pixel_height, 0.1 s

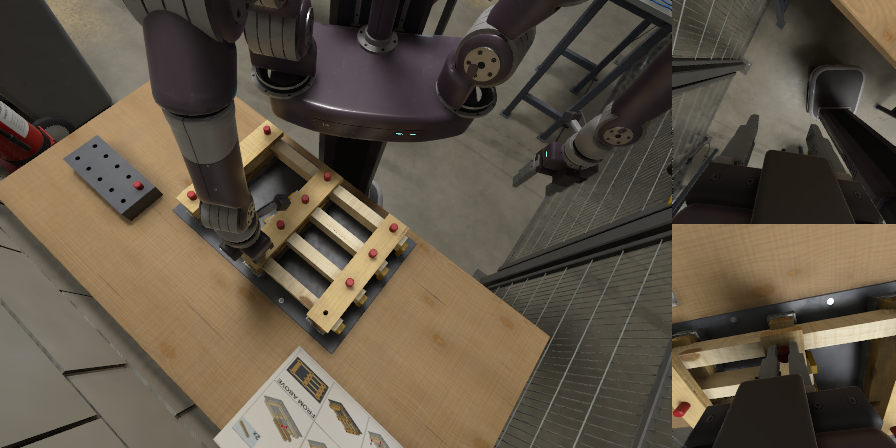R -130 652 181, 0 100 0, -77 0 64, 16. L 511 613 343, 0 100 0, -96 0 26, 69. Base. Camera 768, 7 93 35, 100 -7 0

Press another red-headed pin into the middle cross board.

R254249115500500500515 L533184156500500500500 B500500500
